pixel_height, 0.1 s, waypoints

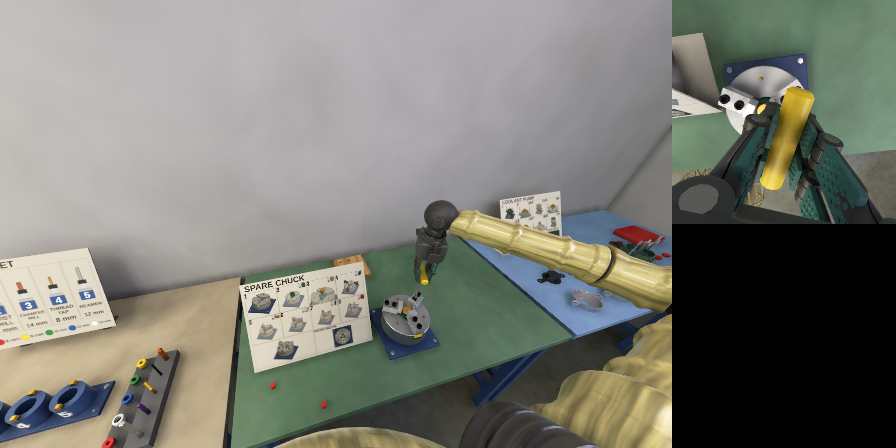R 290 566 529, 0 100 0, 99 0 -15, 20. Base. Camera 833, 0 57 82, 100 0 0

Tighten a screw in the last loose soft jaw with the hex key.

R422273267501427500480 B500500500
